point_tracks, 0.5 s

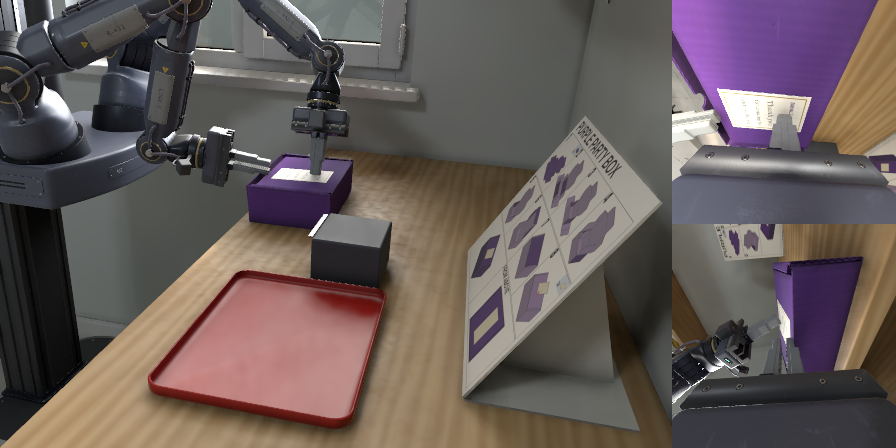R -148 -119 1196, 98 21 5, -21 90 38, 7. L -41 -112 1185, -11 99 1, 98 11 -18, 0. Base. Camera 437, 5 -92 -38
0: (205.8, 153.2, 1.190)
1: (264.3, 159.4, 1.191)
2: (262.3, 171.4, 1.201)
10: (321.2, 109.7, 1.184)
11: (319.5, 168.5, 1.183)
12: (310.0, 167.6, 1.187)
base: (0.000, 0.000, 0.000)

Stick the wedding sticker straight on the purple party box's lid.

0: (205.8, 154.5, 1.190)
1: (264.3, 161.2, 1.190)
2: (261.8, 174.3, 1.201)
10: (295.4, 110.0, 1.195)
11: (292.9, 168.3, 1.195)
12: (283.6, 167.3, 1.198)
